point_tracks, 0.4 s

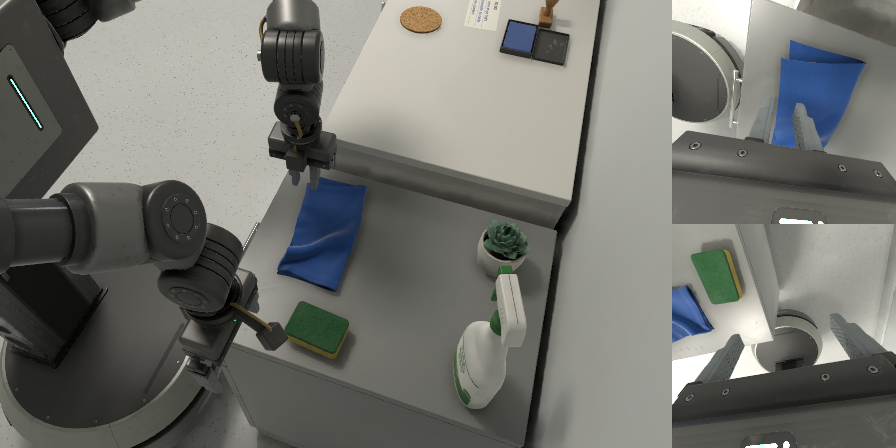R -140 162 746, 0 56 83, -34 78 -53, 110. L -58 -83 1036, 0 56 83, 96 24 -16, 26. Camera 886, 0 -56 -83
0: (215.7, 303.5, 0.647)
1: (251.6, 301.7, 0.781)
2: (209.7, 387.5, 0.712)
10: (301.0, 134.8, 0.937)
11: (315.8, 181.8, 1.032)
12: (292.8, 176.4, 1.040)

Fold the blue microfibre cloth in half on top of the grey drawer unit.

0: (215.8, 303.2, 0.647)
1: (251.7, 301.5, 0.781)
2: (209.9, 387.2, 0.712)
10: (310.0, 119.9, 0.975)
11: (323.4, 166.7, 1.070)
12: (301.3, 161.4, 1.078)
